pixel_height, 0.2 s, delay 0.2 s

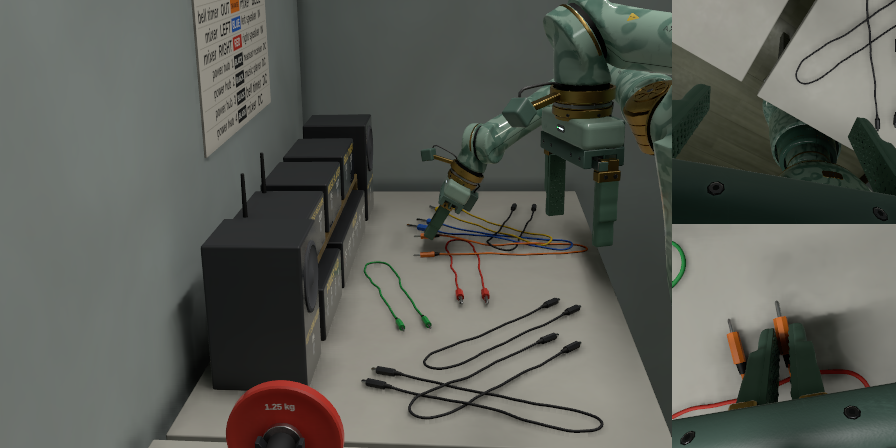R 169 583 1794, -49 87 7, 14 0 99, 10. L 261 320 1010, 0 100 0, -21 0 98, 110. Base. Camera 622, -1 30 95, 100 4 0

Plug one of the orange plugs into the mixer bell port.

R403213065501500505490 L577218302 B500500500
